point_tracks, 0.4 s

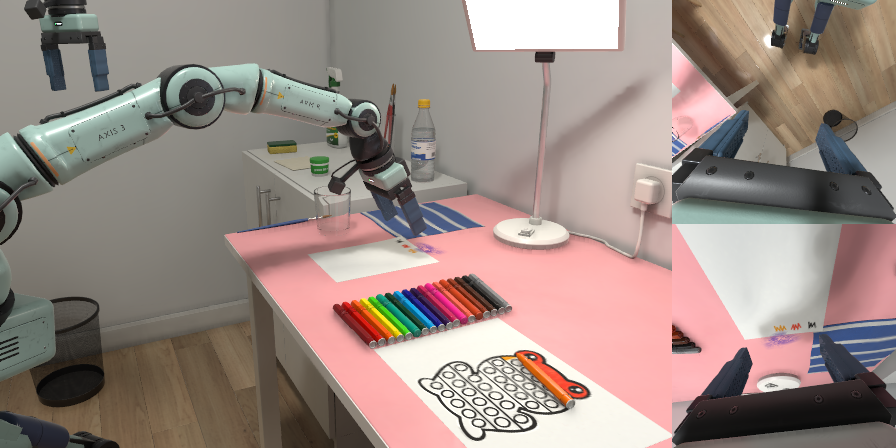R 130 -9 1127, 41 79 45, -43 -27 86, 94. L -482 -263 1098, 3 95 32, -93 -9 35, 94. Camera 425, -3 -95 -32
0: (378.5, 166.4, 1.072)
1: (418.6, 226.3, 1.078)
2: (387.2, 210.8, 1.176)
10: (67.1, 15.4, 1.059)
11: (55.2, 82.9, 1.118)
12: (102.2, 83.4, 1.077)

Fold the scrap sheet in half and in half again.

0: (379.9, 167.3, 1.073)
1: (419.6, 227.5, 1.077)
2: (390.3, 210.7, 1.177)
10: (67.1, 15.4, 1.059)
11: (55.2, 82.9, 1.118)
12: (102.2, 83.4, 1.078)
